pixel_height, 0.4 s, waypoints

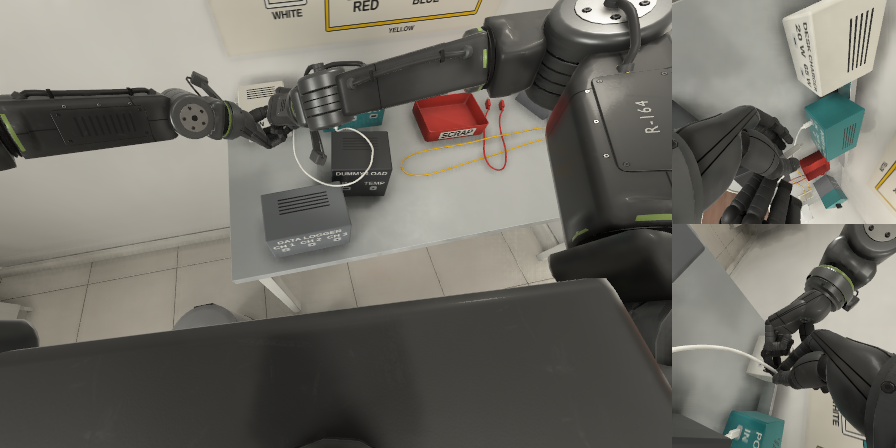R -87 403 426, 13 80 58, -97 0 23, 0, tips 13 36 105, 14 44 106, 5 38 54, -8 36 47, -19 35 43. L -102 403 449, 85 1 53, 2 -100 -2, 19, tips 13 -23 105, 20 -55 105, 5 -55 105, -8 -34 56, -18 -33 51. Base. Head -7 64. Camera 558, 0 90 43, 100 0 0

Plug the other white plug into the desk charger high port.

R294123155500500500501t500511496i502488495m500499499r500500500l501500500 L287115151500501500487t500493500i500508500m500507500r500500500l500500500 B500500500
